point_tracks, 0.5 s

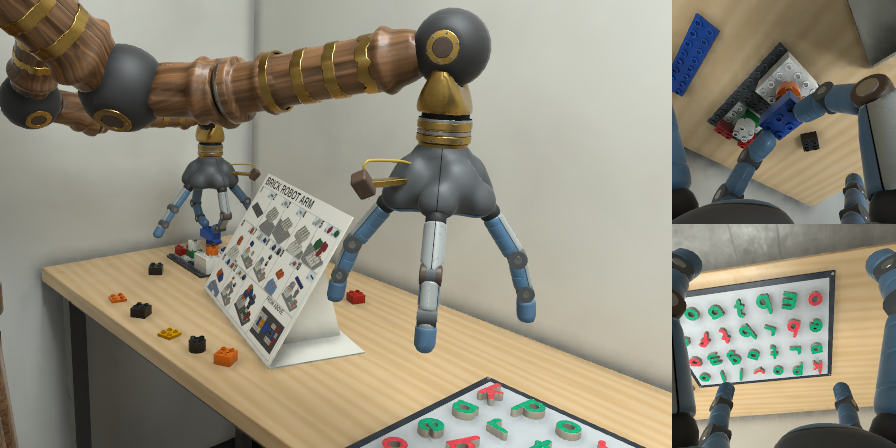R 109 87 773, -5 97 25, 17 -24 96, 195, tips 0 -110 179, 109 0 179, 0 109 179, -109 0 179. L -307 13 1622, -5 97 24, 62 22 -75, 34, tips 0 27 163, 133 0 167, 0 -26 163, -134 0 168. Base. Camera 540, 5 -97 -25
0: (437.3, 196.8, 0.743)
1: (424.4, 334.3, 0.670)
2: (431.5, 269.1, 0.876)
3: (0.000, -0.110, 0.179)
4: (0.109, 0.000, 0.179)
5: (0.000, 0.109, 0.179)
6: (-0.109, 0.000, 0.179)
10: (209.3, 179.9, 1.592)
11: (214.5, 230.8, 1.602)
12: (204.0, 225.8, 1.642)
13: (0.000, 0.027, 0.163)
14: (0.133, 0.000, 0.167)
15: (0.000, -0.026, 0.163)
16: (-0.134, 0.000, 0.168)
base: (0.000, 0.000, 0.000)

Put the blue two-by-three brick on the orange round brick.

10: (209.5, 185.4, 1.595)
11: (213.3, 235.4, 1.610)
12: (205.8, 231.6, 1.639)
13: (0.000, 0.026, 0.162)
14: (0.133, 0.000, 0.168)
15: (0.000, -0.023, 0.161)
